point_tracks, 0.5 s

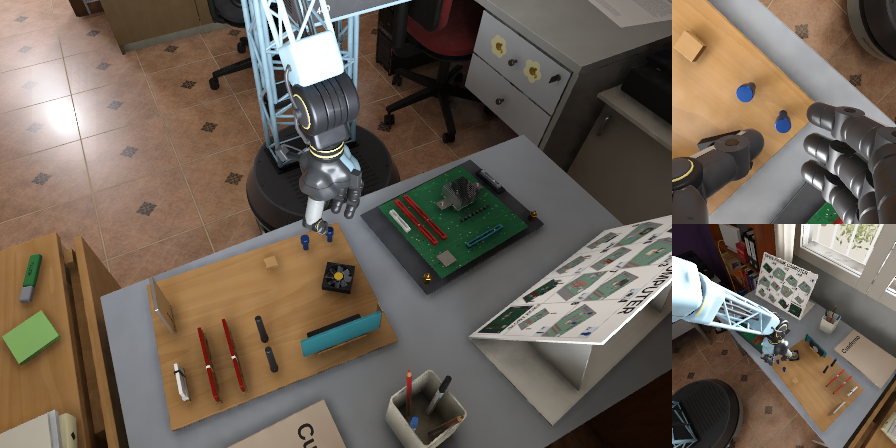R -14 -18 918, 1 61 80, 47 -70 53, 35, tips 0 -30 176, 30 28 178, 0 28 178, -30 29 178. Camera 1552, -1 -61 -79
0: (326.5, 173.0, 0.822)
1: (321.4, 223.9, 0.903)
2: (334.6, 204.8, 0.932)
3: (0.000, -0.030, 0.176)
4: (0.030, 0.028, 0.178)
5: (0.000, 0.028, 0.178)
6: (-0.030, 0.029, 0.178)

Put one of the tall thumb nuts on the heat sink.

0: (326.3, 182.2, 0.842)
1: (322.1, 230.1, 0.924)
2: (333.5, 213.5, 0.950)
3: (0.000, -0.024, 0.175)
4: (0.030, 0.024, 0.178)
5: (0.000, 0.025, 0.177)
6: (-0.030, 0.027, 0.178)
